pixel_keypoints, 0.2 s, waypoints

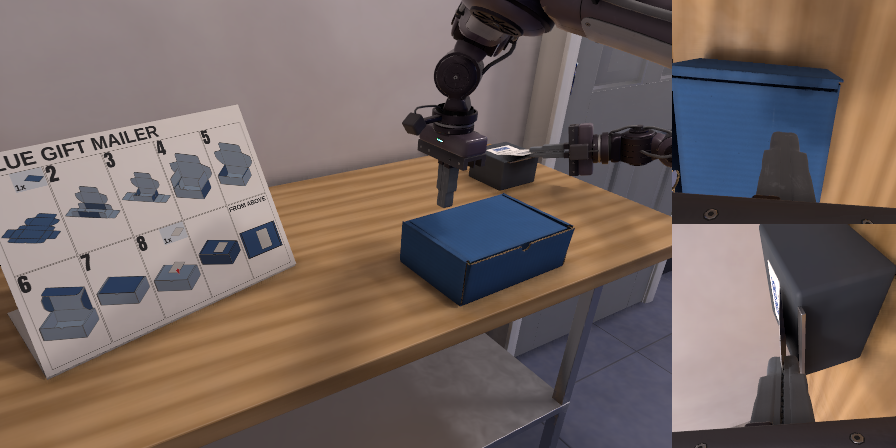R 464 -168 1207, -88 -1 48, 12 96 25, 0. L 184 -42 872, -1 89 45, -50 -39 77, 0. Base. Camera 498, 1 -89 -46

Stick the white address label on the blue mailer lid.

R755374494698375495698383494 L615358499603458499611465499 B500500500
